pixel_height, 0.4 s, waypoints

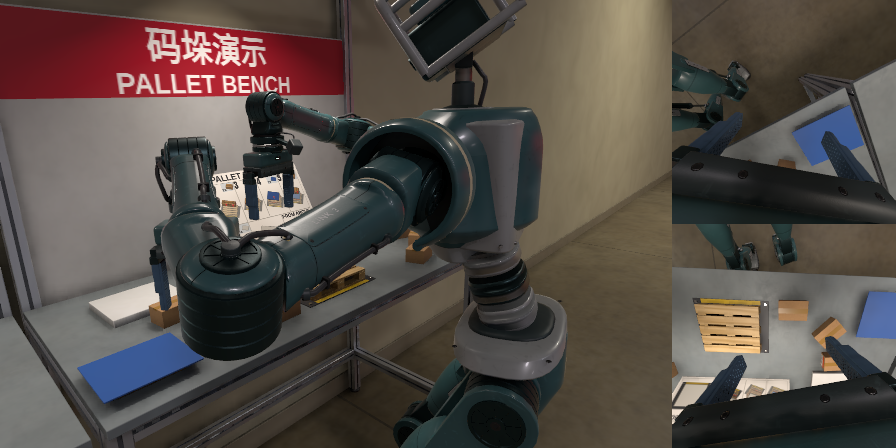R -144 206 924, 0 100 0, -50 0 -87, 110. L -205 273 612, 0 100 0, -100 0 -4, 110. Base. Camera 444, -1 26 97, 100 4 0

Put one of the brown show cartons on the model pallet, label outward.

R318206212501499500500 L205298171 B500500500
